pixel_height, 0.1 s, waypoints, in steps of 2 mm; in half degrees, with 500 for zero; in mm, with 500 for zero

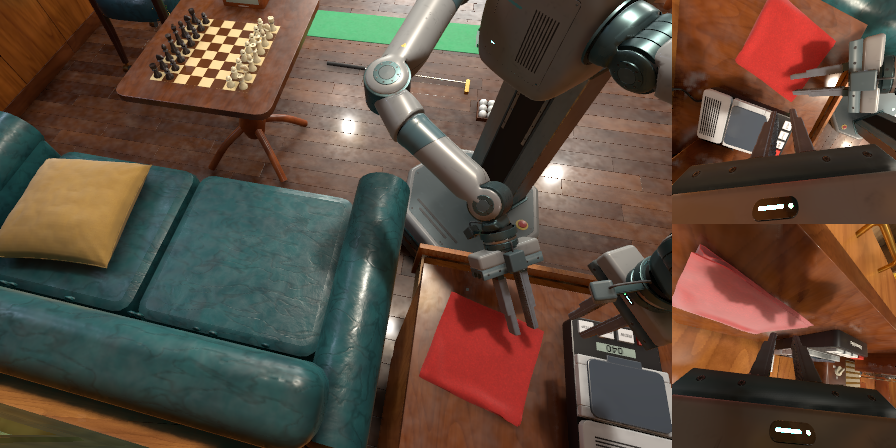R 340 775 196, 26 55 -79, 95 0 31, 29. L 391 655 168, 0 100 0, -29 0 96, 22. Camera 1604, -4 87 49, 100 5 0

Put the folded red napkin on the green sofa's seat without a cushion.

R523326413501501500500 L583322475500499500500
